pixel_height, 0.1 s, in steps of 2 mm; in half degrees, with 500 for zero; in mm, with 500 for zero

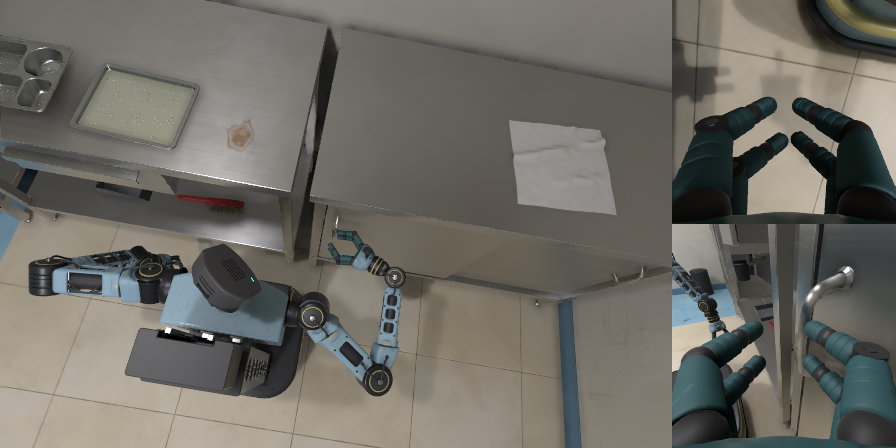R 112 1185 378, -83 13 54, 55 0 84, 35, tips 19 -26 131, 19 26 131, -19 26 131, -19 -26 131. L -508 1581 368, 27 96 5, 2 4 -100, 13, tips 18 15 131, 19 -14 131, -19 -3 128, -19 15 131. Camera 1822, 9 93 35, 100 -9 0

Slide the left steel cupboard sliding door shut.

R335240319500500500501t500499500i500501500m500500500r500500500 L175269121500500500501t500500500i500500500m500499500r500500500
